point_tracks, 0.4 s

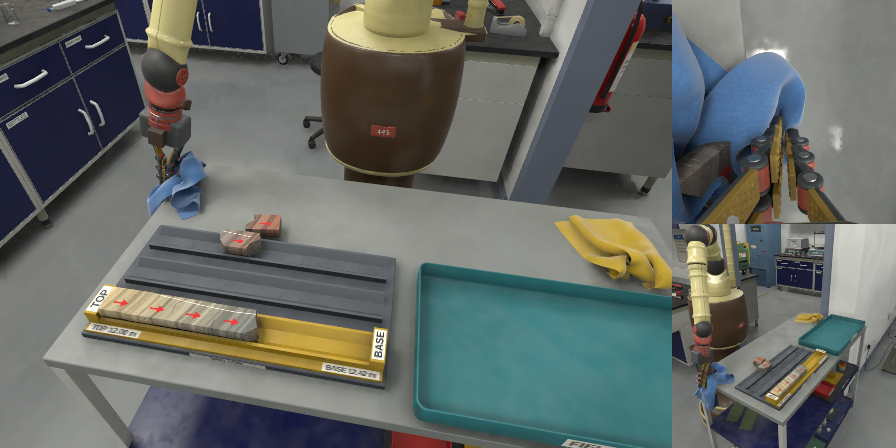R -397 -103 968, -26 69 68, -95 -31 -6, 2. Base. Camera 583, 3 -74 -67
0: (165.1, 136.9, 0.887)
1: (170.4, 180.8, 0.969)
2: (161.3, 177.8, 0.967)
base: (0.000, 0.000, 0.000)

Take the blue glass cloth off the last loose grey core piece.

0: (165.1, 130.7, 0.876)
1: (171.7, 175.7, 0.958)
2: (163.3, 173.2, 0.957)
